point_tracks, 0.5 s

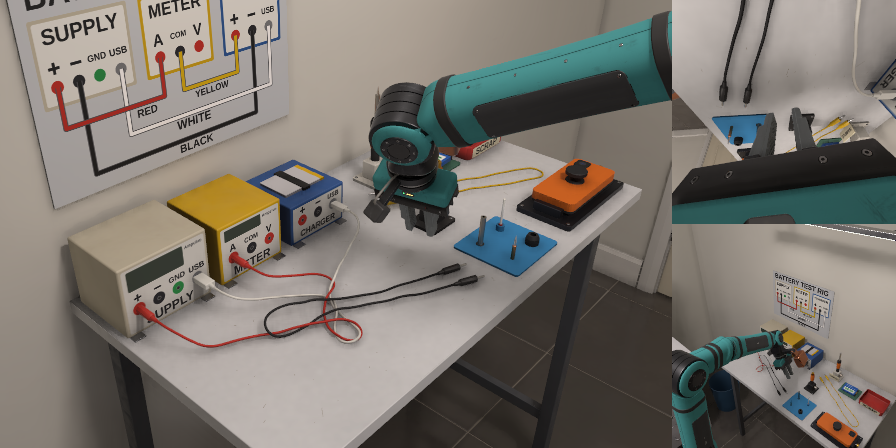R 129 0 1106, 18 57 80, -88 -27 38, 23. Camera 658, 1 -85 -53
0: (412.9, 174.0, 1.010)
1: (433.3, 227.0, 1.098)
2: (407.1, 219.4, 1.115)

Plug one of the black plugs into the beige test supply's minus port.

0: (432.8, 185.3, 1.014)
1: (458.1, 251.5, 1.076)
2: (440.5, 237.6, 1.107)
